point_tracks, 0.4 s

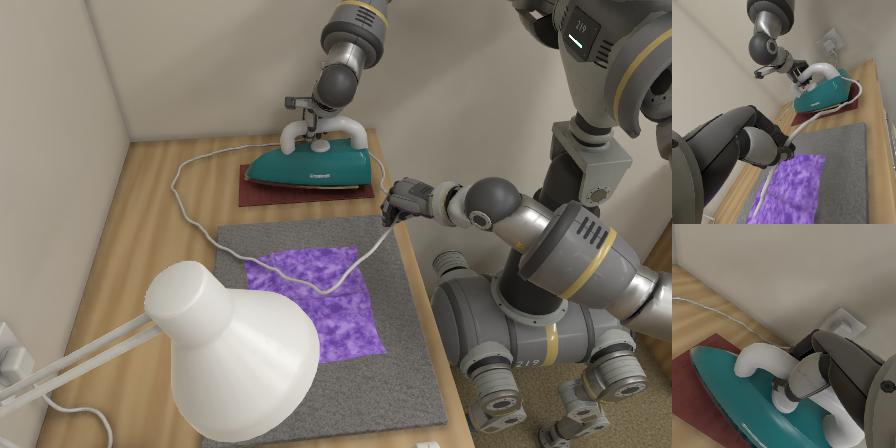R -60 -190 1083, -19 70 69, -16 -71 68, 0, tips 12 29 103, 17 45 105, 4 38 101, -10 37 100, -24 41 90. L 104 -14 850, -28 50 82, 67 71 -21, 0, tips 11 -37 104, 17 -42 105, 3 -38 105, -11 -39 103, -23 -39 92. Camera 1633, 1 -73 -69
0: (316.3, 84.1, 1.001)
1: (307.5, 136.9, 1.076)
2: (306.4, 131.3, 1.090)
3: (0.012, 0.029, 0.103)
4: (0.017, 0.045, 0.105)
5: (0.004, 0.038, 0.101)
6: (-0.010, 0.037, 0.100)
7: (-0.024, 0.041, 0.090)
10: (427.9, 173.2, 0.751)
11: (401.5, 218.9, 0.848)
12: (393.1, 210.5, 0.852)
13: (0.011, -0.037, 0.104)
14: (0.017, -0.042, 0.105)
15: (0.003, -0.038, 0.105)
16: (-0.011, -0.039, 0.103)
17: (-0.023, -0.039, 0.092)

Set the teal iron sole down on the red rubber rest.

0: (315.9, 86.5, 1.006)
1: (307.2, 138.8, 1.081)
2: (306.0, 133.3, 1.095)
3: (0.012, 0.052, 0.094)
4: (0.016, 0.026, 0.097)
6: (-0.010, 0.038, 0.100)
7: (-0.023, 0.040, 0.090)
10: (428.6, 173.0, 0.751)
11: (402.1, 218.7, 0.847)
12: (393.7, 210.1, 0.851)
13: (0.014, -0.053, 0.098)
14: (0.017, -0.032, 0.101)
15: (0.004, -0.034, 0.103)
16: (-0.010, -0.038, 0.102)
